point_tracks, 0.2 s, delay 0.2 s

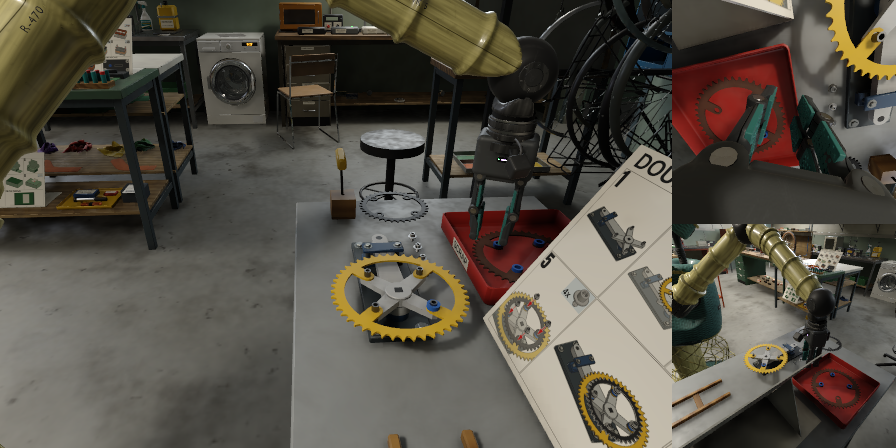R 244 2 683, -1 88 47, -91 -20 36, 30. Base. Camera 1312, 0 -87 -48
0: (505.0, 151.3, 0.626)
1: (507.2, 227.7, 0.674)
2: (473.8, 221.2, 0.692)
base: (0.000, 0.000, 0.000)

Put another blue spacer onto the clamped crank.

0: (549.8, 138.6, 0.692)
1: (548.0, 206.2, 0.749)
2: (518.3, 205.5, 0.752)
